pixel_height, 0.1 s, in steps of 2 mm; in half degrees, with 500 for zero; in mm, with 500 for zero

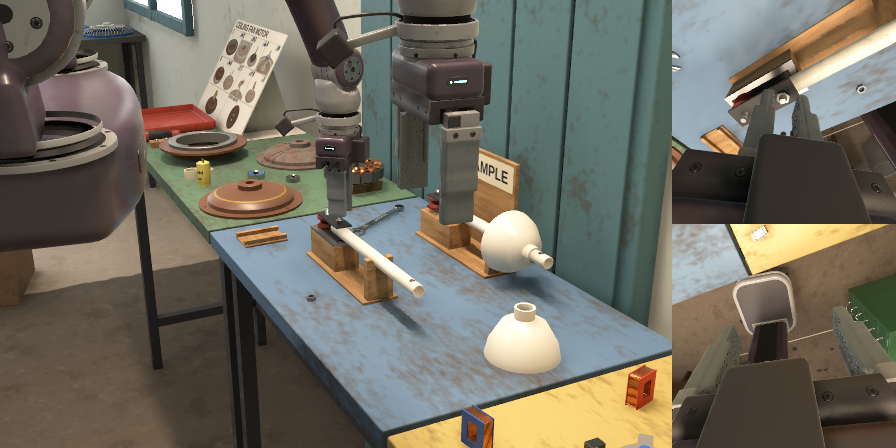R 83 235 712, 0 100 0, 27 0 -96, 94. L -2 439 1266, 0 100 -1, -30 -1 -95, 21. Camera 1368, -1 35 94, 100 2 0

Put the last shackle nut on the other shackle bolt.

R432190567500500500500 L336195474500487500500
